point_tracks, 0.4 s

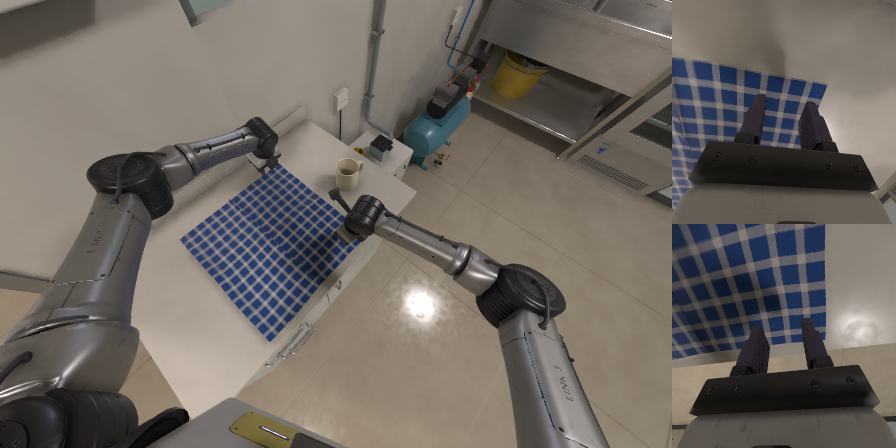R 34 24 688, -21 25 95, 67 -67 32, 42. L -248 -206 800, -20 26 94, 67 -66 33, 42. Base. Head 18 64. Camera 696, 0 -44 -90
0: (357.7, 220.5, 0.575)
1: (339.3, 237.7, 0.678)
2: (352.4, 224.0, 0.698)
10: (261.9, 145.6, 0.686)
11: (272.1, 160.2, 0.810)
12: (258.6, 170.4, 0.789)
base: (0.000, 0.000, 0.000)
head: (0.316, 1.118)

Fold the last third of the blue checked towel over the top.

0: (374.4, 214.7, 0.583)
1: (352.0, 230.8, 0.687)
2: (364.6, 217.4, 0.707)
10: (271.3, 137.0, 0.704)
11: (278.3, 150.9, 0.828)
12: (265.3, 160.6, 0.808)
head: (0.314, 1.118)
